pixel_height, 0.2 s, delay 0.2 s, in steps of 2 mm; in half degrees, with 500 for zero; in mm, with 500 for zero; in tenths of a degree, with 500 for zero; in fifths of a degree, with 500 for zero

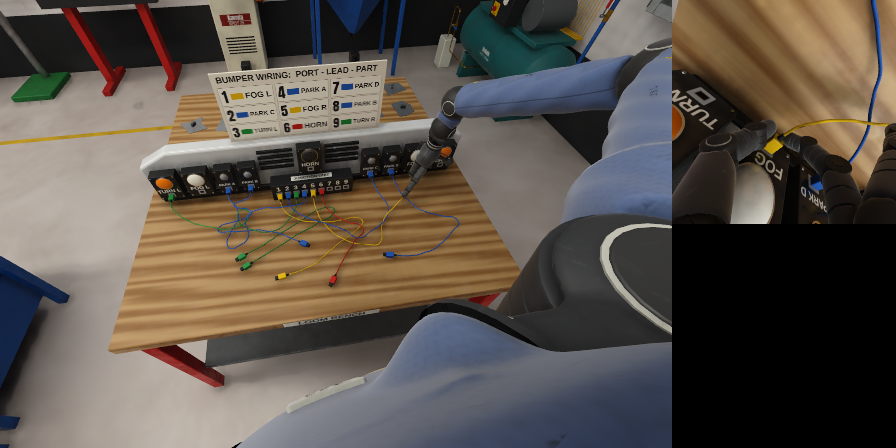R 327 821 872, -4 97 23, -66 15 -74, 68, tips 0 -22 180, 15 126 155, -15 10 177. Base. Head -30 53. Camera 1751, 0 80 60, 100 0 0

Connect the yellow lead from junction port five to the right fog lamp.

R420175478500491501490t500509497m500497500 B500500500
